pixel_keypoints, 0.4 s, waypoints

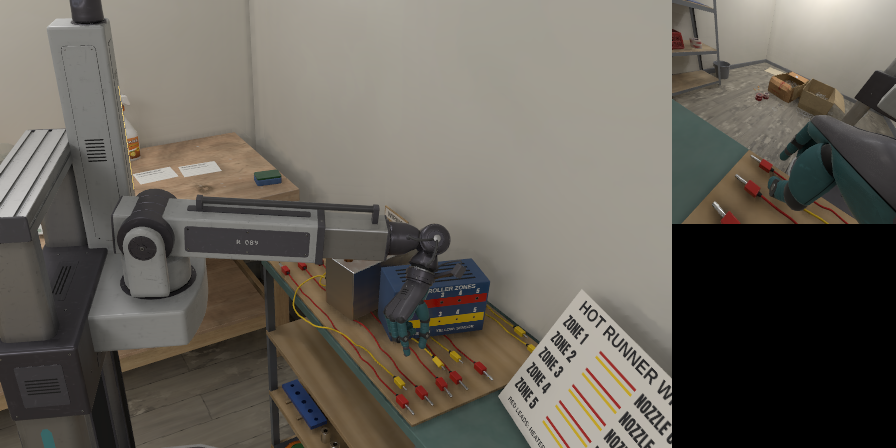R 165 260 1415, 19 96 21, -81 28 -52, 11, tips 15 27 122, 15 68 123, 6 36 87, -8 31 78, -18 32 71. Base. Camera 1884, 1 -88 -48

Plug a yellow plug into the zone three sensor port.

R561621520574696517565702520t500500500i500500500m500500499r500500499l500500500 B500500500
